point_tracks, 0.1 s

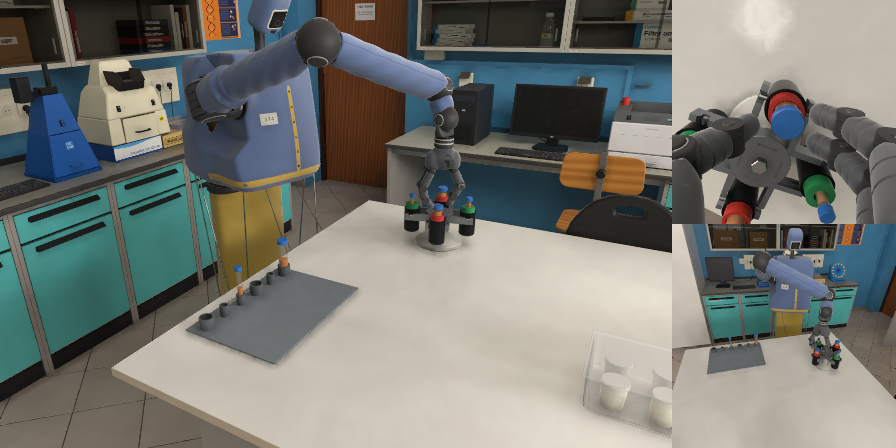R 335 -75 1687, 0 93 36, -100 3 -8, 45, tips 0 -34 177, 15 33 178, -15 33 178. Base. Camera 1666, -2 -93 -38
0: (441.3, 163.6, 1.643)
1: (448.4, 199.4, 1.689)
2: (428.8, 200.0, 1.684)
3: (0.000, -0.034, 0.177)
4: (0.015, 0.033, 0.178)
5: (-0.015, 0.033, 0.178)
base: (0.000, 0.000, 0.000)

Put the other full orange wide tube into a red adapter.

0: (442.2, 153.3, 1.609)
1: (450.2, 190.1, 1.655)
2: (428.7, 190.7, 1.650)
3: (0.000, -0.038, 0.177)
4: (0.015, 0.037, 0.178)
5: (-0.015, 0.037, 0.178)
